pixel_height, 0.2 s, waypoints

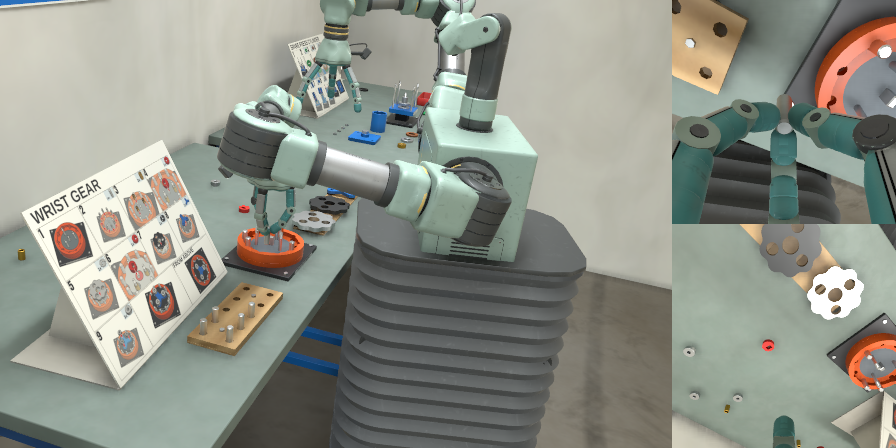R 24 382 1670, 0 100 0, -4 0 -100, 142, tips 0 -82 147, 71 41 147, -71 41 147. L -77 555 1255, 0 100 0, -64 0 77, 7, tips 0 12 146, 10 -6 146, -9 -5 146. Base. Camera 676, 4 39 92, 99 -11 0

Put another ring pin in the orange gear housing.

R328099294500500500500 L277222112500501500493t500490495i487508492m512507493 B500500500
